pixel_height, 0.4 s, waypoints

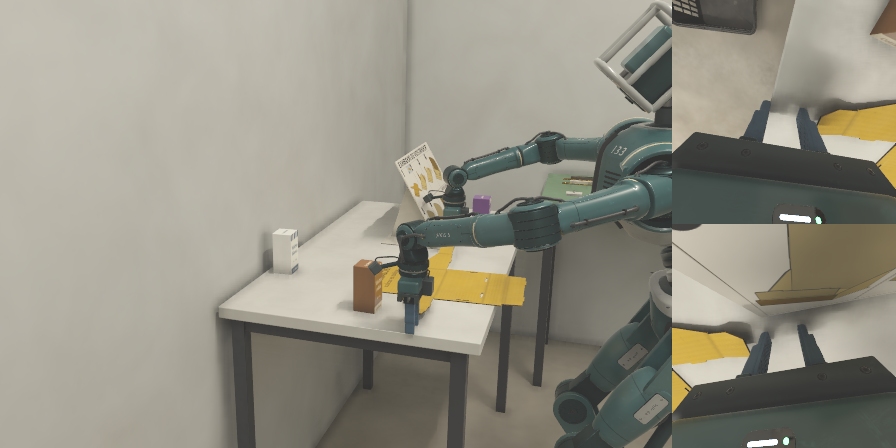R 354 629 2024, 0 100 0, 30 0 95, 38. L 166 633 1425, 0 100 0, 30 0 96, 38. Base. Camera 647, 0 27 96, 100 1 0

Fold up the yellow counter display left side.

R450243023488500504500 L412318020512500497500 B500500500
